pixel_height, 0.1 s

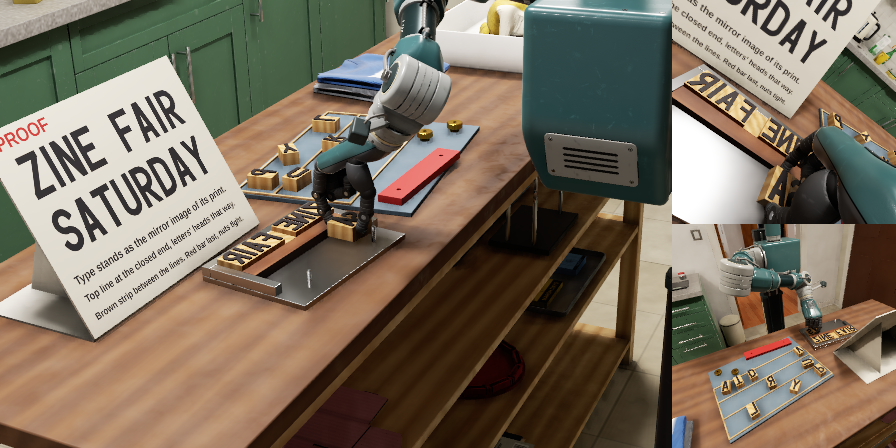R -17 627 1391, -1 100 0, -82 0 57, 23, tips 14 21 124, 15 73 125, 6 45 63, -10 43 56, -22 42 51. Base. Camera 664, -2 41 91, 100 5 0

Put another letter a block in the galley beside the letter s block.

R343218037500500500485t501510499i501489498m500500500r500500500l501499501 B500500500
